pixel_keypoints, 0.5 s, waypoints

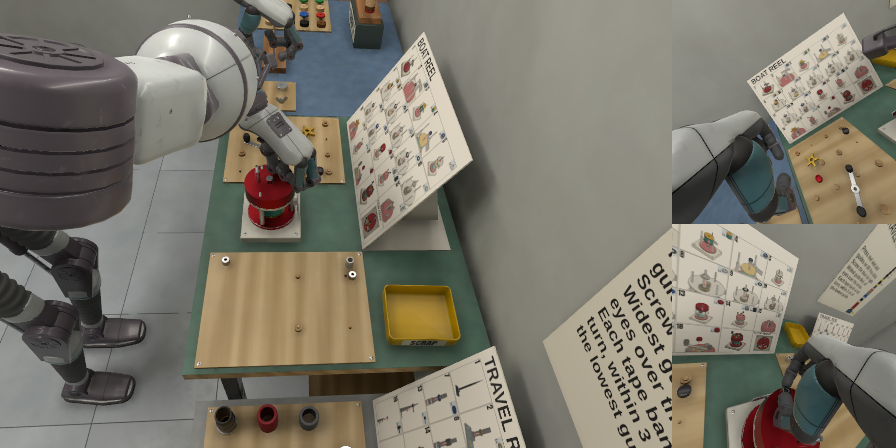R -92 -81 850, -8 62 78, 79 51 -33, 1, tips 25 42 133, 28 72 135, 8 54 89. L -146 -377 976, -8 62 78, -99 0 -11, 13, tips 24 -35 134, 26 -81 135, 9 -54 93. Base. Camera 728, 8 -62 -78

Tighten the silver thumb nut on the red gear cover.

R452368501451435502454442501t501514494i502487494m500500493 L434173500427253500445254500t500501500i500499500m500500499 B500500500
